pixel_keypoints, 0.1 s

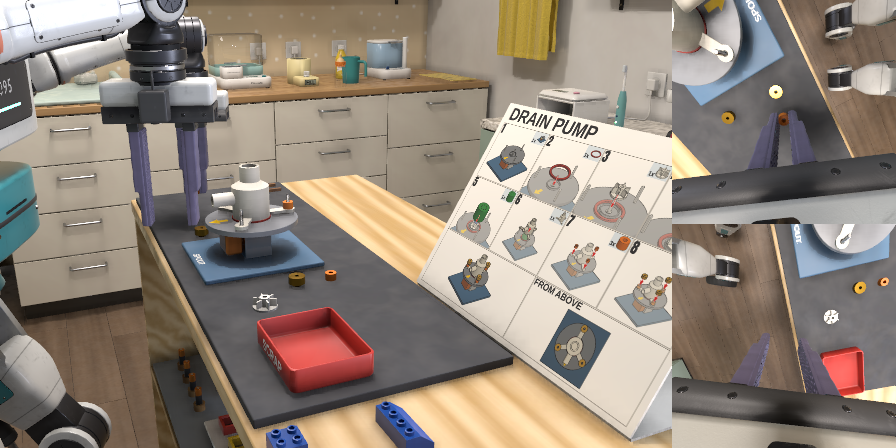R -207 -12 849, 1 95 32, 100 -2 4, 44. L -251 -69 1212, 1 95 32, -100 2 -4, 15. Camera 416, 0 -95 -32

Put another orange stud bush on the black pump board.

R327342500 L355361510351460510368459510
